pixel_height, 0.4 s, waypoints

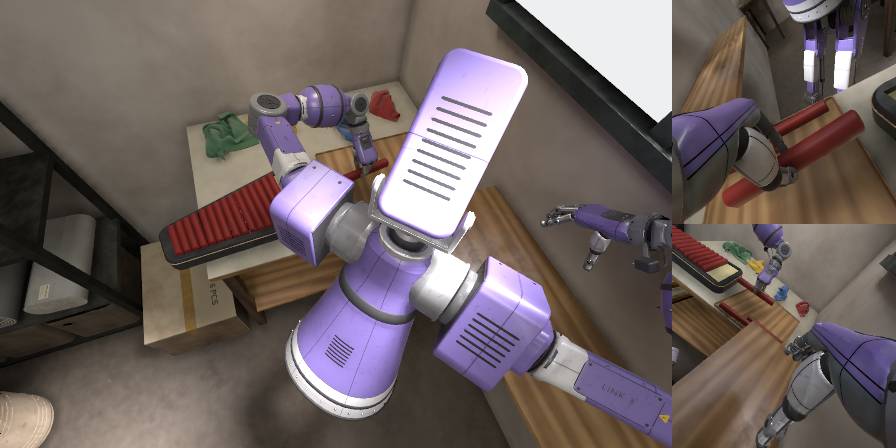R 500 634 325, 0 100 0, -43 0 90, 96, tips 15 -12 123, 21 106 124, 4 106 125, -13 107 122. L 85 879 727, -3 100 5, -47 -6 88, 10, tips 15 -29 124, 15 -65 125, 7 -44 63, -10 -42 56. Base. Camera 1006, 0 86 51, 100 0 0

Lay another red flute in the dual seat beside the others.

R566242372 L342169127511448510490t501492498i501508498m500500500r500500500 B500500500
